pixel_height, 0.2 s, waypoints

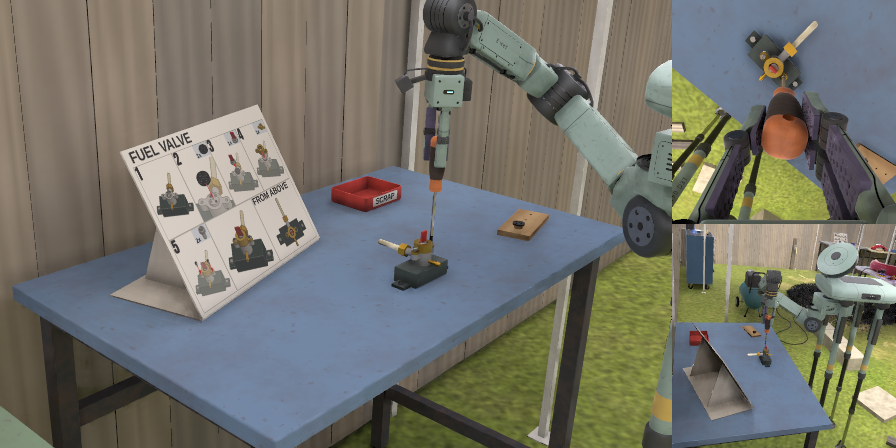R 197 396 1428, 0 100 0, -8 0 100, 32. Base. Camera 631, 1 35 94, 100 -3 0

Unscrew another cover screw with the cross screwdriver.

R437153234500449500468 B500500500
